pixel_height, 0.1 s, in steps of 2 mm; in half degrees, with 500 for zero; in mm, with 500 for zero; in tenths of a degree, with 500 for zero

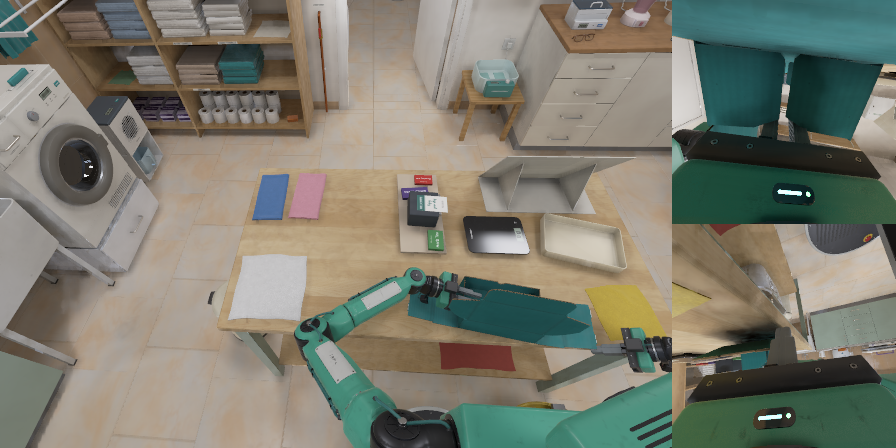R 729 1076 278, -73 67 18, -24 0 -97, 0. L 401 1035 430, 95 14 -26, 27 -7 96, 14. Base. Camera 1988, -4 81 58, 100 5 0

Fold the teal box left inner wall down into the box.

R597345471502500509500 L475299473499500500502 B500500500
